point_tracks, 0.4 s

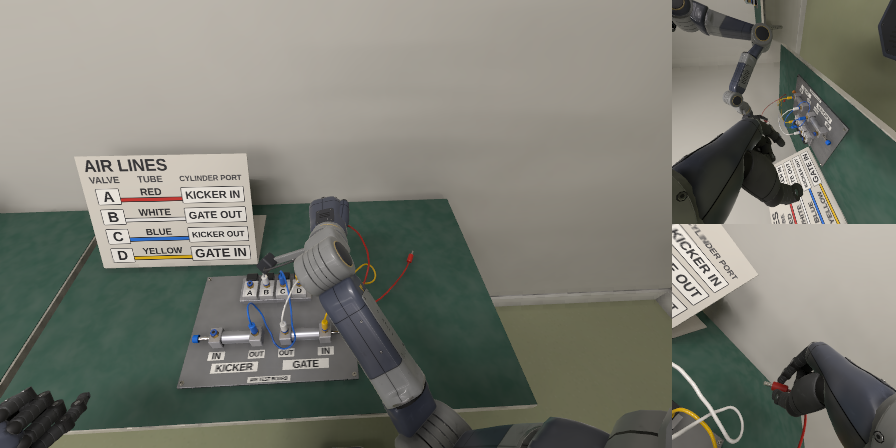R -14 6 661, 17 24 95, -17 -95 27, 2, tips 16 34 125, 16 58 126, 6 44 68, -10 41 60, -22 41 54. L -392 247 413, -8 -16 98, -100 7 -7, 41, tips 16 -8 124, 15 -85 125, 6 -44 74, -10 -40 66, -21 -39 60. Base. Camera 696, 0 -68 -74
0: (315.7, 210.4, 0.546)
1: (329.4, 230.7, 0.658)
2: (327.7, 221.0, 0.664)
3: (0.016, 0.034, 0.125)
4: (0.016, 0.058, 0.126)
5: (0.006, 0.044, 0.068)
6: (-0.010, 0.041, 0.060)
7: (-0.022, 0.041, 0.054)
10: (-54.8, 494.6, 0.295)
11: (26.0, 405.5, 0.411)
12: (73.3, 400.7, 0.415)
13: (0.016, -0.008, 0.124)
14: (0.015, -0.085, 0.125)
15: (0.006, -0.044, 0.074)
16: (-0.010, -0.040, 0.066)
17: (-0.021, -0.039, 0.060)
base: (0.000, 0.000, 0.000)

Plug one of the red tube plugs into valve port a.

0: (274.2, 221.1, 0.539)
1: (301.4, 234.0, 0.650)
2: (298.0, 225.9, 0.656)
3: (0.016, 0.039, 0.123)
4: (0.017, 0.053, 0.124)
5: (0.006, 0.044, 0.067)
7: (-0.021, 0.041, 0.054)
10: (-54.9, 494.6, 0.295)
11: (26.0, 405.5, 0.411)
12: (73.2, 400.7, 0.415)
13: (0.015, -0.008, 0.124)
16: (-0.010, -0.040, 0.065)
